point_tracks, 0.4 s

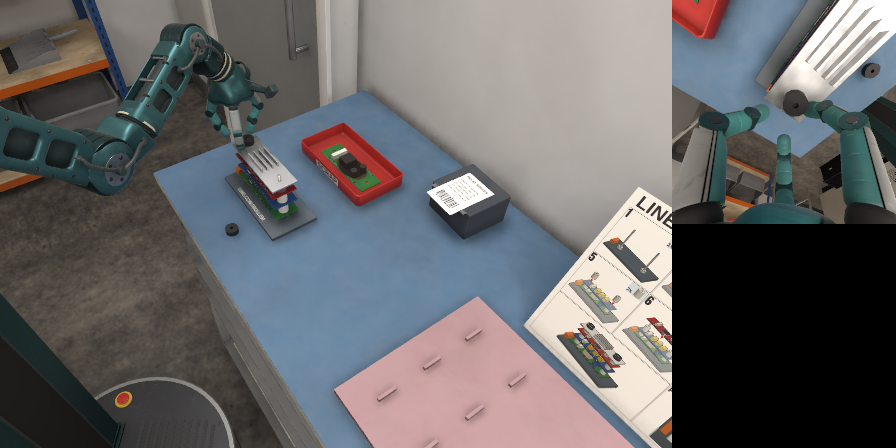R -210 -196 1076, 1 68 74, -73 51 -45, 44, tips 0 -29 152, 29 17 154, -25 14 152. Base. Camera 790, -1 -67 -74
0: (228.0, 82.9, 0.987)
1: (249.5, 125.8, 1.090)
2: (225.1, 138.4, 1.061)
3: (0.000, -0.029, 0.152)
4: (0.029, 0.017, 0.154)
5: (-0.025, 0.014, 0.152)
base: (0.000, 0.000, 0.000)

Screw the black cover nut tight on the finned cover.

0: (227.5, 77.7, 1.000)
1: (247.4, 121.1, 1.102)
2: (226.2, 132.0, 1.076)
4: (0.019, 0.011, 0.151)
5: (-0.025, 0.015, 0.152)
